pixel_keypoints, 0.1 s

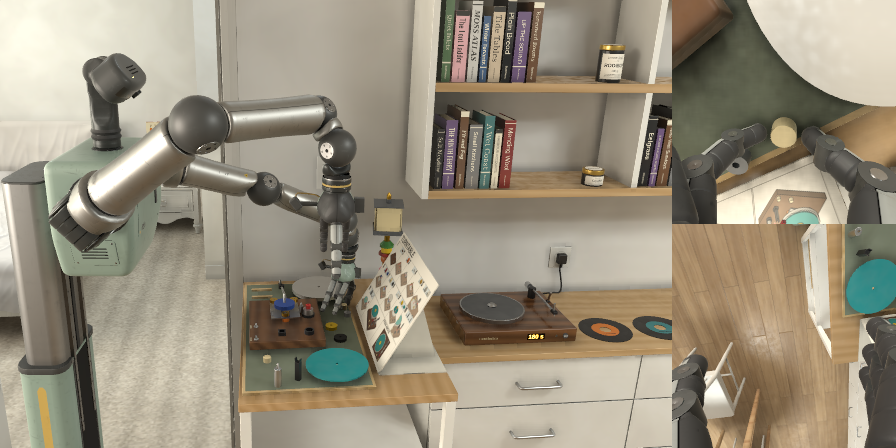R -2 70 1371, -2 95 32, -3 -32 95, 126, tips 0 -75 145, 23 74 147, 0 74 147, -23 74 147. L 26 260 2143, -4 96 27, 49 -22 84, 28, tips 0 24 145, 23 -99 132, 0 -22 146, -23 -102 129. Base. Camera 954, 2 -95 -32

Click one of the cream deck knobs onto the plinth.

R499467500 L509565500509614498504619502t500500500i500496496m500500500r500500500 B500500500
